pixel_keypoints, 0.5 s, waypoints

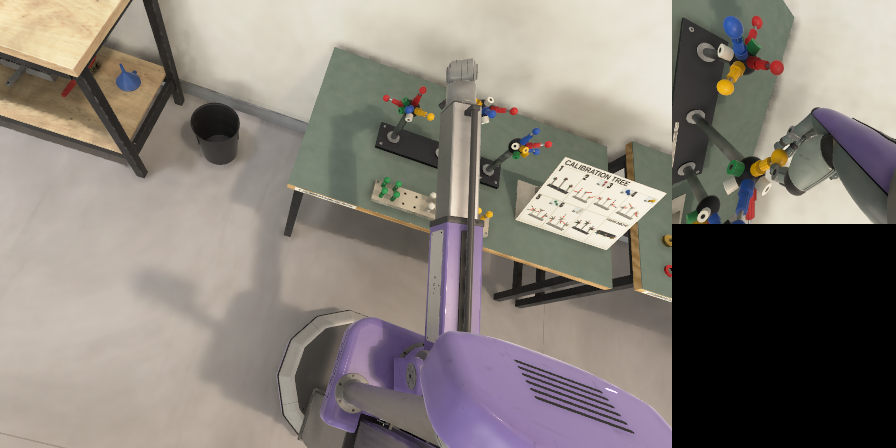R 414 -413 1167, 68 24 69, -34 -74 59, 17, tips 15 31 122, 24 63 123, 6 63 122, -8 29 64, -17 31 56. Base. Camera 1960, 20 -33 -92

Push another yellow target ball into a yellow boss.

R613274502633307506629301498t503521492i497486497m500492497r500499499l500500501 B500500500
